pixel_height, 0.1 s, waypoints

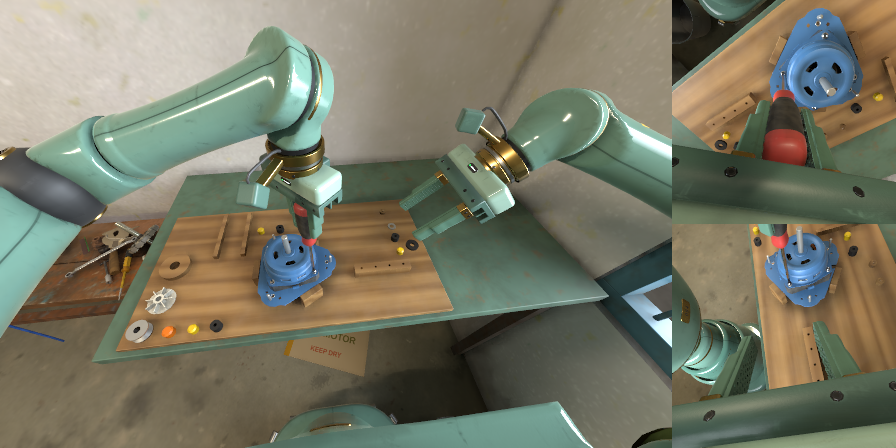R 131 275 254, -70 71 -9, -12 1 99, 58. L -49 287 248, 0 100 0, -77 0 64, 29. Base. Camera 522, 0 75 66, 100 0 0

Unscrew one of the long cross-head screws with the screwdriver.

R413216247500500500500 L307224235500586501471 B500500500
